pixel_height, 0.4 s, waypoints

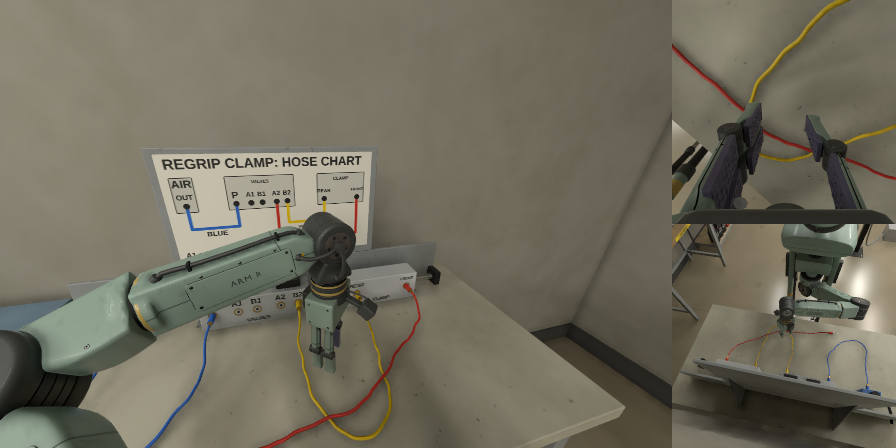R -11 391 329, 1 100 1, 40 -1 92, 44. Base. Camera 500, 0 35 93, 100 0 0

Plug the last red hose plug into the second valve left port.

R274381109498465500500 B500500500
